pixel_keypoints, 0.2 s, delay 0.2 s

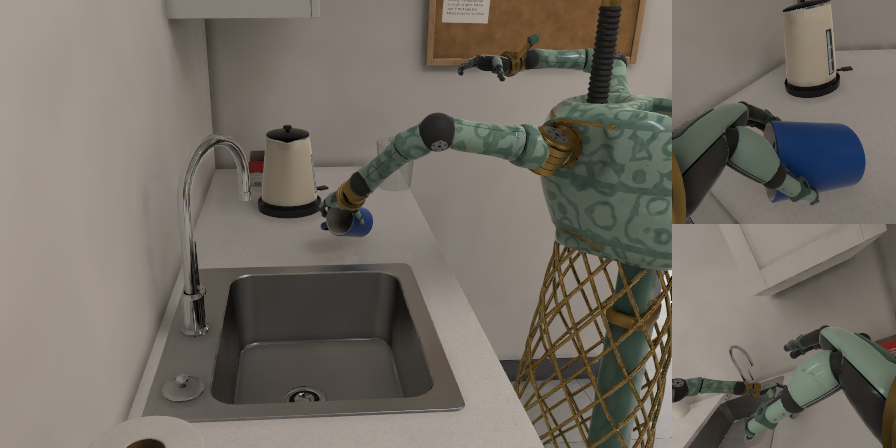R 362 -373 1616, -33 58 -74, -94 -27 21, 81, tips 13 -10 103, 18 89 104, 3 90 105. L 22 -16 1554, 25 58 78, 86 23 -45, 73, tips 11 4 105, 18 -80 106, 3 -82 105. Camera 1566, 0 -93 -37

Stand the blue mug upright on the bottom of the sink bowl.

R652246500 L505424507522492498495479494t503467501i499520500m501514499
